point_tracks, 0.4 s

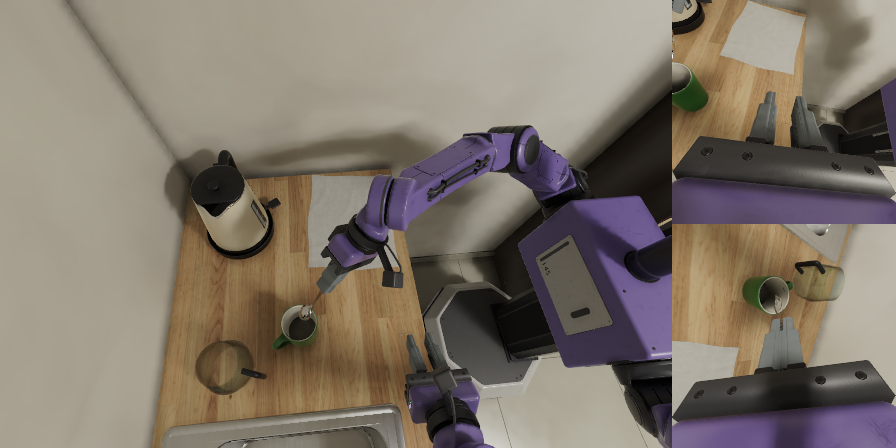R -17 111 600, -48 69 54, -65 13 -75, 2. L 148 211 567, -8 -46 88, 100 -8 4, 22. Camera 1724, 0 -46 -89
0: (359.7, 240.2, 0.535)
1: (329.6, 281.3, 0.608)
2: (321.8, 284.4, 0.591)
10: (445.1, 409.4, 0.461)
11: (430.8, 342.0, 0.568)
12: (407.6, 344.3, 0.567)

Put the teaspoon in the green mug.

0: (346.6, 260.4, 0.575)
1: (321.7, 296.0, 0.651)
2: (314.6, 299.3, 0.636)
10: (445.0, 409.4, 0.461)
11: (430.8, 341.9, 0.568)
12: (407.5, 344.3, 0.567)
